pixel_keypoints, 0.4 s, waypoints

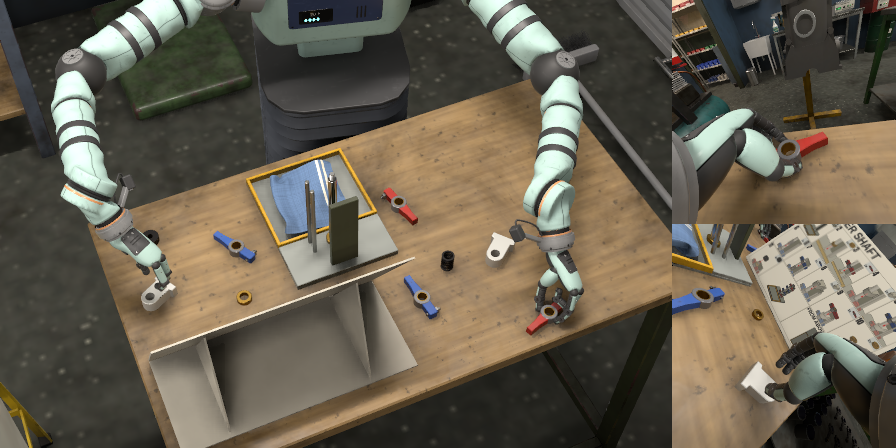R -319 90 1806, 1 61 79, 79 48 -38, 24, tips 13 21 105, 18 58 106, 3 58 105. L 373 155 1812, -33 82 47, -74 -53 42, 13, tips 13 -22 104, 13 -58 105, 6 -36 57. Base. Camera 1549, -1 -61 -79

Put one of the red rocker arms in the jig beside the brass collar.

R307514500308565501328586499t500500500i500500500m500501501 L742538490708616489717626492t501488497i502513497m500500497 B500500500
